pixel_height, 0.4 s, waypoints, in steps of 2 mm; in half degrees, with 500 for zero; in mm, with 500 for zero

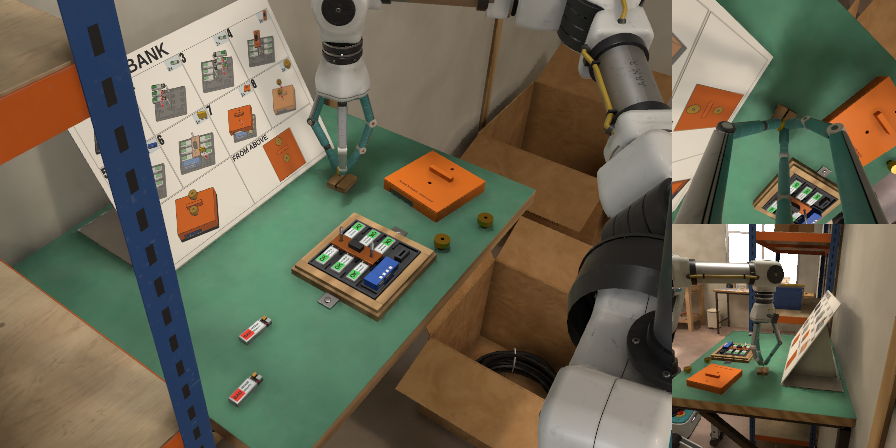R 7 691 927, 0 100 0, 86 0 -52, 3, tips 0 -10 199, 6 3 198, -5 3 198. Camera 1582, 0 66 75, 100 1 0

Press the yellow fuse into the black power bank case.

R342157455500500501497t500513496i495491497m505490497
